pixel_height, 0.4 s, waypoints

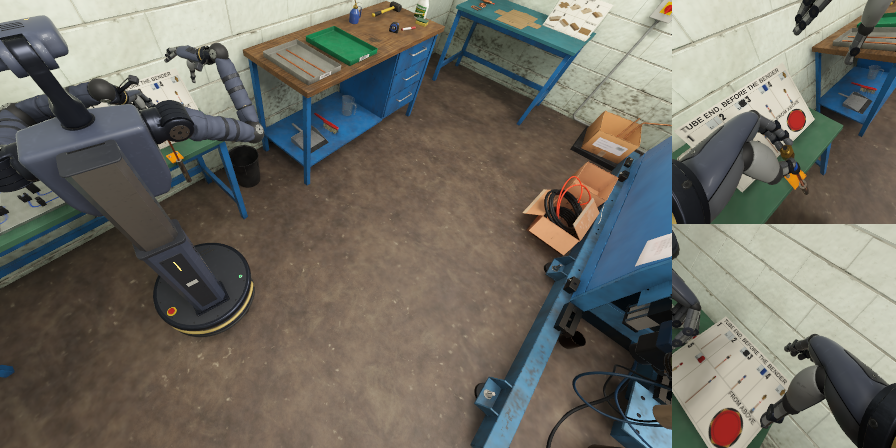R -607 680 1209, -55 82 16, -79 -57 23, 96, tips 15 -12 123, 21 106 124, 4 106 125, -13 107 122, -28 104 102. L -695 769 1031, 36 92 16, 35 3 -93, 17, tips 15 -31 124, 24 -63 125, 6 -63 125, -10 -43 56, -22 -42 51. Base. Camera 1050, 7 83 56, 100 -8 0

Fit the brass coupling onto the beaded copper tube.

R180069370t500500500 L154114269500500500484t504464483i497520492m500517492r500499500l500500500 B500500500
